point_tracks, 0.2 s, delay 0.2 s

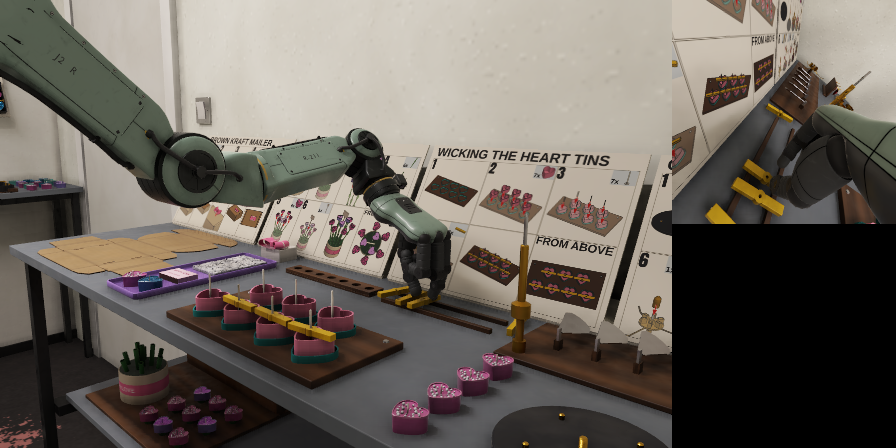R 149 108 979, 5 99 14, 68 7 -73, 4, tips 20 39 148, 21 73 150, 8 52 90, -13 48 80. Base. Camera 329, 0 -98 -19
0: (421.1, 216.6, 0.962)
1: (417.4, 285.8, 0.988)
2: (428.9, 287.9, 0.970)
3: (0.020, 0.039, 0.148)
4: (0.021, 0.073, 0.150)
5: (0.008, 0.052, 0.090)
6: (-0.013, 0.048, 0.080)
base: (0.000, 0.000, 0.000)

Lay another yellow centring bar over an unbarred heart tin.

0: (420.0, 221.0, 0.968)
1: (416.5, 289.7, 0.993)
2: (427.5, 292.0, 0.975)
3: (0.019, 0.039, 0.148)
4: (0.021, 0.073, 0.151)
